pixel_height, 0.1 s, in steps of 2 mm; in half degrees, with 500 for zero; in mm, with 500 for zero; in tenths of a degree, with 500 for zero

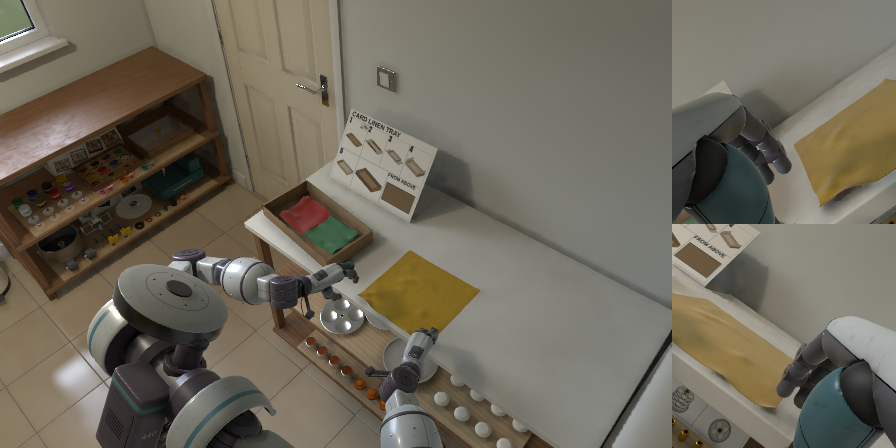R 178 1470 911, 26 87 43, 45 -50 74, 55, tips 21 20 153, 30 96 155, 6 95 154. L -53 1424 1132, 39 86 31, -68 50 -54, 54, tips 21 -21 153, 30 -95 155, 6 -95 155. Base. Camera 2293, -4 71 71, 100 6 0

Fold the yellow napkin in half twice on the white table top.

R421345418500500500501t500500500m500501500 L344286435500500500499t500501500i500500500m500501500 B500500500
